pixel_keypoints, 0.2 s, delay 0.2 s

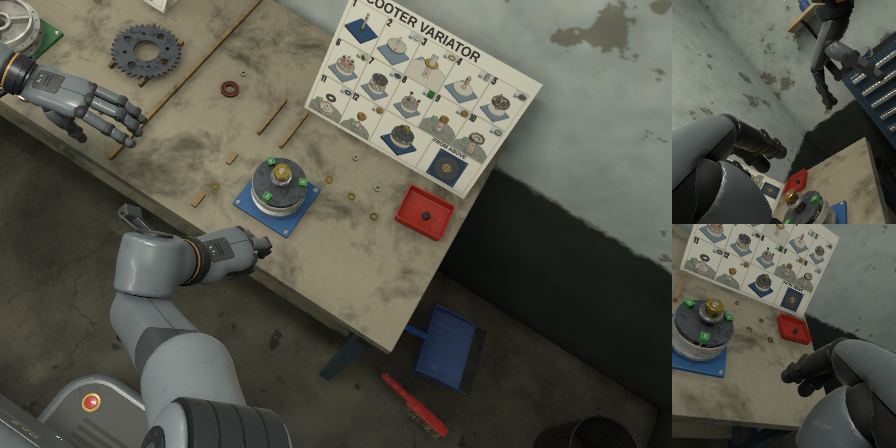R -176 62 902, -17 38 91, 85 -41 32, 96, tips 17 -13 122, 29 107 123, 6 107 125, -13 40 66. L -383 -146 945, 37 48 80, -89 -5 45, 96, tips 17 13 122, 29 -107 123, 6 -107 124, -18 -107 121. Base. Camera 1106, 17 -38 -91

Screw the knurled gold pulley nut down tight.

done
